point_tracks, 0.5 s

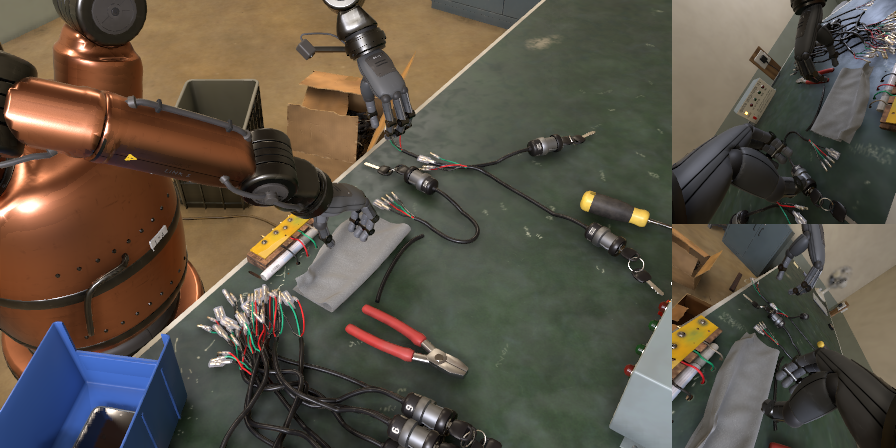R 9 14 961, 6 71 70, 80 -45 39, 28, tips 12 19 104, 17 60 105, 3 60 105, -11 60 102. L 74 -154 1076, 8 76 65, -55 -50 66, 28, tips 13 -19 105, 17 -60 105, 3 -59 106, -11 -60 102. Camera 755, -5 -72 -69
0: (335.8, 168.0, 0.878)
1: (327.3, 241.1, 0.952)
2: (354.6, 225.5, 0.971)
3: (0.012, 0.019, 0.104)
4: (0.017, 0.060, 0.105)
5: (0.003, 0.060, 0.105)
6: (-0.011, 0.060, 0.102)
10: (378.6, 56.5, 0.998)
11: (372.8, 119.9, 1.092)
12: (390.9, 132.4, 1.060)
13: (0.013, -0.019, 0.105)
14: (0.017, -0.060, 0.105)
15: (0.003, -0.059, 0.106)
16: (-0.011, -0.060, 0.102)

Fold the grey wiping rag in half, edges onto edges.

0: (322.8, 173.4, 0.880)
1: (313.4, 243.0, 0.959)
2: (346.0, 234.4, 0.967)
5: (0.003, 0.059, 0.105)
6: (-0.010, 0.060, 0.102)
10: (370.5, 82.6, 0.990)
11: (364.6, 143.2, 1.085)
12: (383.3, 156.8, 1.054)
14: (0.017, -0.059, 0.105)
16: (-0.010, -0.060, 0.102)
